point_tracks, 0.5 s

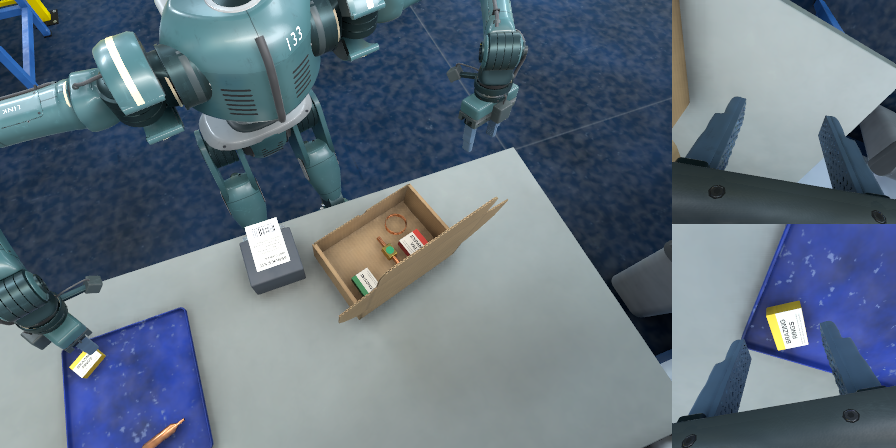R -509 227 756, -10 56 82, 84 49 -23, 58. L 321 -192 851, 13 56 82, 83 -52 22, 60. Base. Camera 876, -1 -42 -91
0: (46.7, 315.8, 0.657)
1: (64.7, 326.8, 0.765)
2: (91.6, 348.6, 0.747)
10: (489.7, 91.8, 0.753)
11: (491.9, 128.7, 0.860)
12: (465.1, 145.5, 0.842)
base: (0.000, 0.000, 0.000)

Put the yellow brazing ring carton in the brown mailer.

0: (55.1, 336.7, 0.696)
1: (71.0, 344.4, 0.803)
2: (96.8, 365.5, 0.786)
